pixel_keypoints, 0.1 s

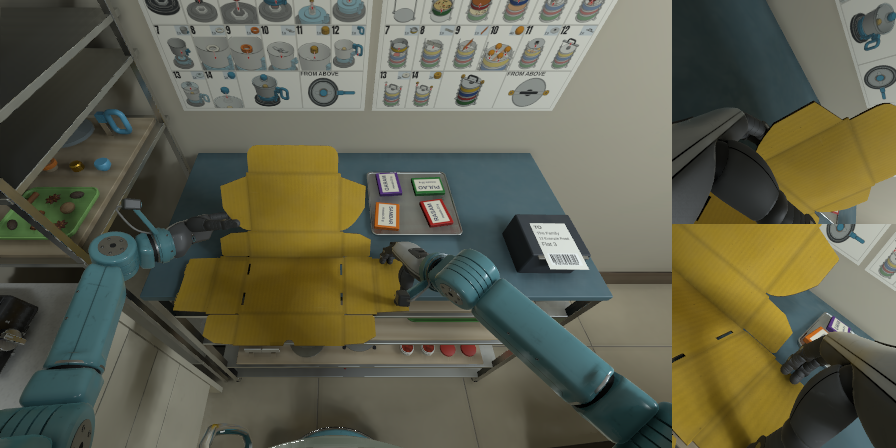R 119 116 675, -21 61 77, -18 -80 58, 80, tips 15 -2 124, 21 95 125, 4 93 125. L -193 -10 648, 98 -18 2, 6 17 -98, 96, tips 15 12 123, 21 -106 124, 4 -106 126. Base. Head 0 52. Camera 621, 0 -62 -79

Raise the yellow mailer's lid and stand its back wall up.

R576541516560617516548558510t500503500i500499500m499505501 L344511481396516480409488477t500500500i500501500m500500500 B500500500 E501500
